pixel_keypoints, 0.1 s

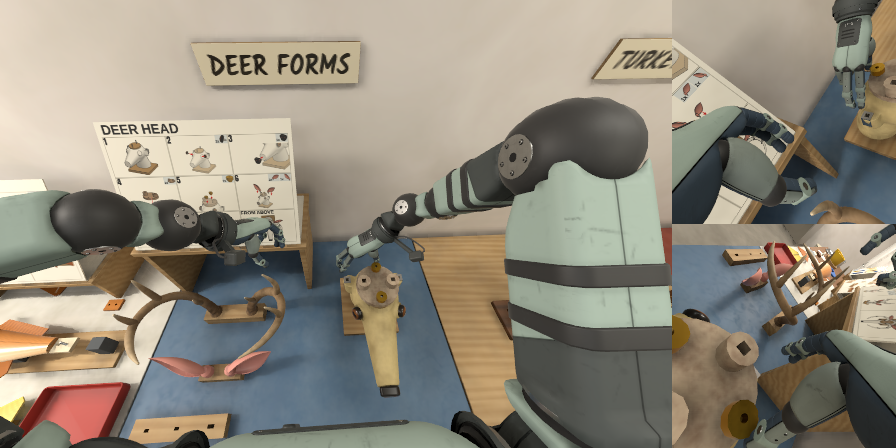R 61 107 587, 0 66 75, -99 12 -11, 81, tips 6 -9 103, 20 87 105, 5 88 105, -8 34 55. L -136 61 477, 24 71 66, -38 69 -61, 41, tips 13 -13 105, 20 -66 105, 5 -66 105, -8 -34 55. Base. Head -3 48. Camera 749, 0 -66 -75

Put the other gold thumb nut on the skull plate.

R530520492543559493506566493t506495499i500500500m500500500r500500500 L407478499427558499443525499t500500500i500500500m500500500r500500500 B500500500
